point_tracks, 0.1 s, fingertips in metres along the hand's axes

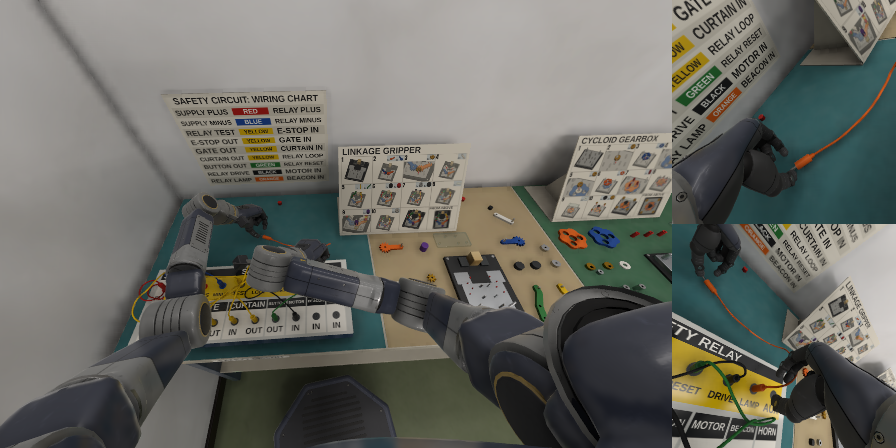R -61 119 657, 24 63 74, 19 -78 60, 24, tips 15 27 124, 24 66 125, 7 66 125, -10 40 66, -22 39 60. L -261 23 842, 12 66 74, -45 70 -55, 12, tips 15 -28 125, 15 -66 125, 6 -44 74, -10 -40 66, -21 -39 59. Base. Head -11 52. Camera 708, 0 -62 -78
0: (296.5, 241.7, 0.568)
1: (310.4, 274.4, 0.644)
2: (314.5, 259.9, 0.670)
3 thumb: (0.015, 0.027, 0.124)
4 index: (0.024, 0.066, 0.125)
5 middle: (0.007, 0.066, 0.125)
6 ring: (-0.010, 0.040, 0.066)
7 little: (-0.022, 0.039, 0.060)
10: (246.3, 204.7, 0.753)
11: (256.7, 233.0, 0.833)
12: (262.5, 226.3, 0.851)
13 thumb: (0.015, -0.028, 0.125)
14 index: (0.015, -0.066, 0.125)
15 middle: (0.006, -0.044, 0.074)
16 ring: (-0.010, -0.040, 0.066)
17 little: (-0.021, -0.039, 0.059)
base: (0.000, 0.000, 0.000)
head: (-0.192, 0.899)

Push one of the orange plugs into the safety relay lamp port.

0: (296.6, 241.6, 0.568)
1: (310.5, 274.3, 0.643)
2: (314.6, 259.9, 0.670)
5 middle: (0.006, 0.066, 0.124)
7 little: (-0.021, 0.039, 0.060)
10: (246.3, 204.8, 0.753)
11: (256.7, 232.9, 0.833)
12: (262.5, 226.4, 0.851)
13 thumb: (0.015, -0.027, 0.125)
head: (-0.190, 0.898)
